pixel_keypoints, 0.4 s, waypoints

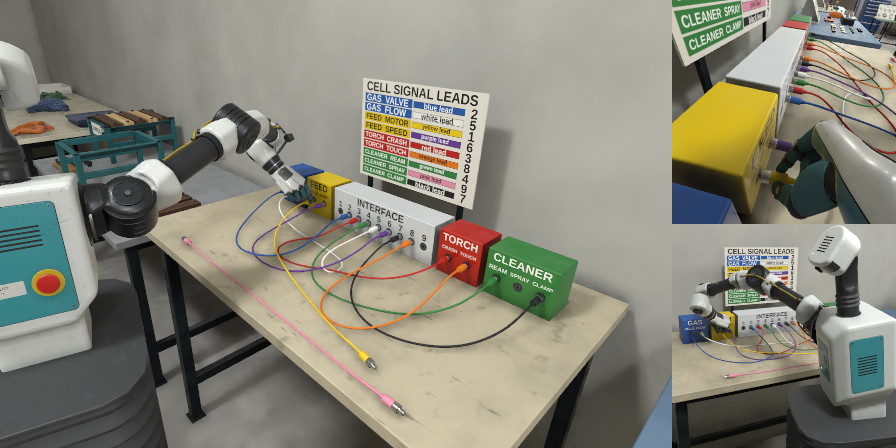R -95 -81 1438, 38 67 64, 61 34 -72, 1, tips 13 36 123, 16 59 125, 7 45 62, -10 43 56, -22 41 51. Base. Camera 587, 1 -91 -42

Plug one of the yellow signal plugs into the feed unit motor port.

R455421507471461503472462508t511530485i506469483m500500500r500500500l501500500 B500500500
